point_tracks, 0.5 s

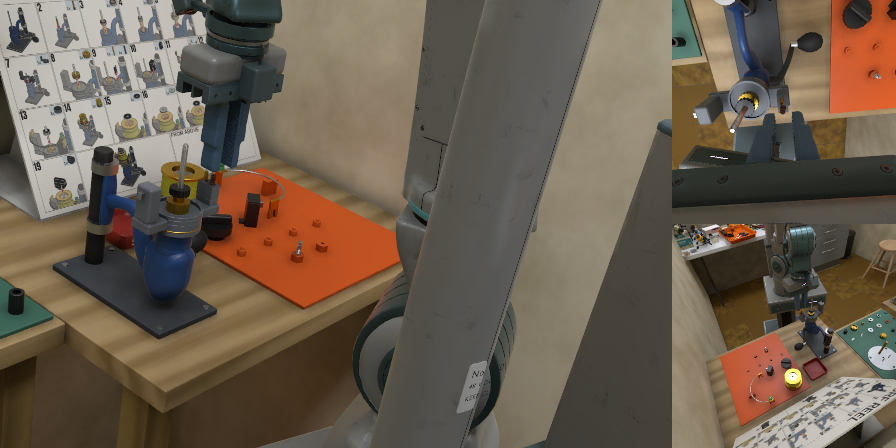R -124 -72 1002, -19 89 42, 61 -23 76, 16. Camera 564, 19 -89 -42
0: (235.7, 46.7, 0.952)
1: (207.1, 158.2, 0.988)
2: (231.1, 152.3, 1.016)

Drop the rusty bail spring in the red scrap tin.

0: (232.4, 66.3, 0.960)
1: (204.2, 176.2, 0.997)
2: (227.9, 169.8, 1.024)
